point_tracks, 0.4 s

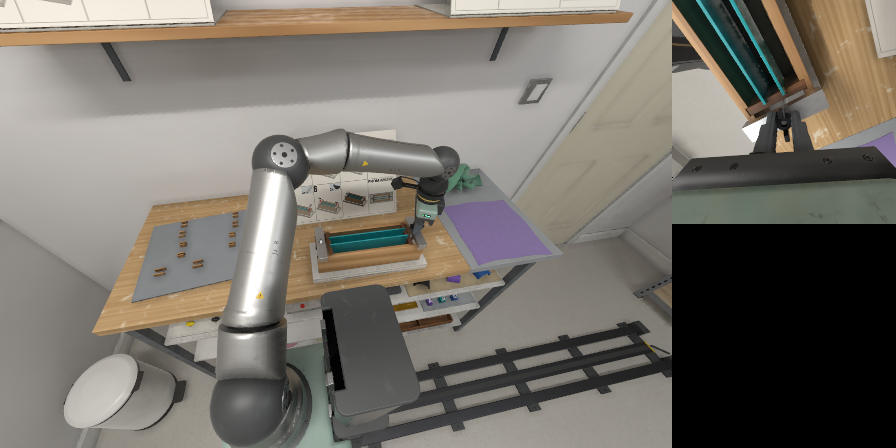R 241 10 716, 0 67 75, 24 -72 65, 17. Base. Head -100 48. Camera 1526, 0 -67 -74
0: (427.2, 196.3, 0.627)
1: (415.4, 230.9, 0.704)
2: (415.7, 221.9, 0.728)
base: (0.000, 0.000, 0.000)
head: (-1.745, 0.838)

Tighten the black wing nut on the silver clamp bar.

0: (426.8, 196.4, 0.627)
1: (412.9, 227.8, 0.712)
2: (417.5, 224.9, 0.720)
head: (-1.744, 0.838)
